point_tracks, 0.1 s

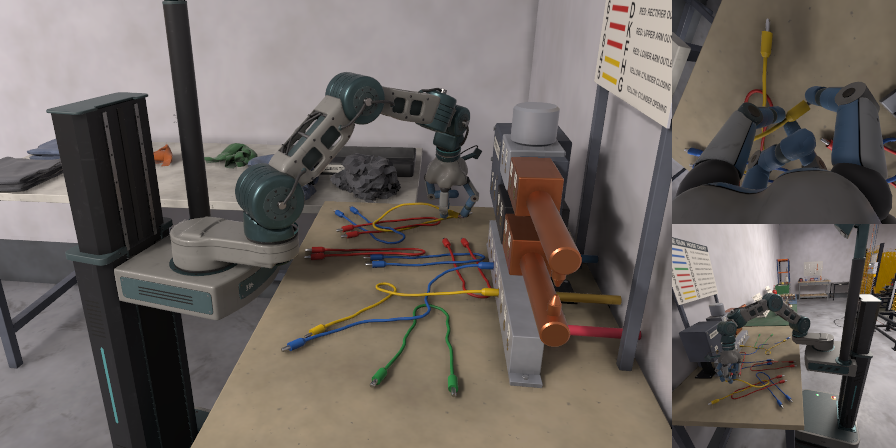R 283 -38 1507, 6 80 60, -24 60 -77, 5, tips 0 -11 158, 50 0 157, 0 13 157, 23 0 98. Base. Camera 601, -2 -93 -38
0: (446.1, 169.0, 1.435)
1: (444.1, 205.6, 1.516)
2: (443.2, 211.1, 1.497)
3: (0.000, -0.011, 0.158)
4: (0.050, 0.000, 0.157)
5: (0.000, 0.013, 0.157)
6: (0.023, 0.000, 0.098)
base: (0.000, 0.000, 0.000)

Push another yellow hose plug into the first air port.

0: (440.6, 171.1, 1.436)
1: (446.1, 207.8, 1.512)
2: (445.6, 212.5, 1.496)
3: (0.000, -0.010, 0.158)
4: (0.050, 0.000, 0.158)
5: (0.000, 0.011, 0.156)
6: (0.023, 0.000, 0.099)
